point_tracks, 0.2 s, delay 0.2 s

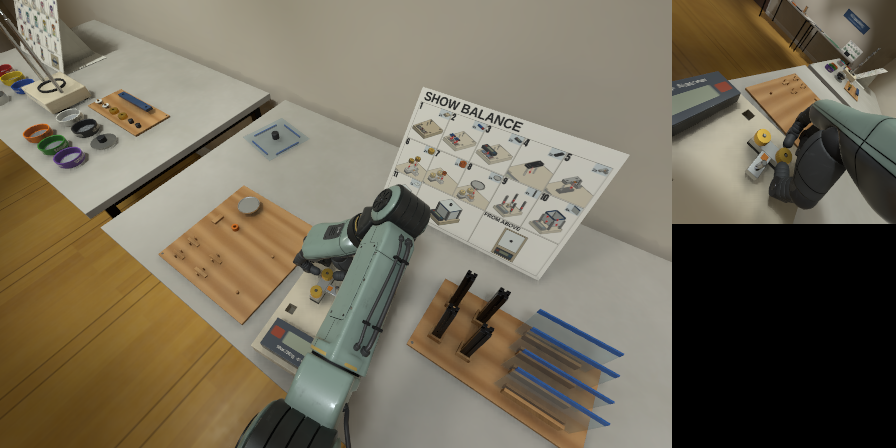R -19 108 684, 3 61 79, -94 -25 22, 14, tips 22 33 129, 25 79 131, 8 53 86, -13 49 77. Base. Camera 661, -3 -61 -79
0: (323.1, 242.1, 0.589)
1: (333.7, 275.8, 0.681)
2: (319.0, 271.4, 0.688)
3: (0.022, 0.033, 0.129)
4: (0.025, 0.079, 0.131)
5: (0.008, 0.053, 0.086)
6: (-0.013, 0.049, 0.077)
base: (0.000, 0.000, 0.000)

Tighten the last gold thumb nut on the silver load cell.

0: (323.0, 242.0, 0.589)
1: (331.7, 275.1, 0.682)
2: (320.9, 271.9, 0.687)
3: (0.008, 0.039, 0.129)
4: (0.038, 0.071, 0.130)
6: (-0.013, 0.049, 0.076)
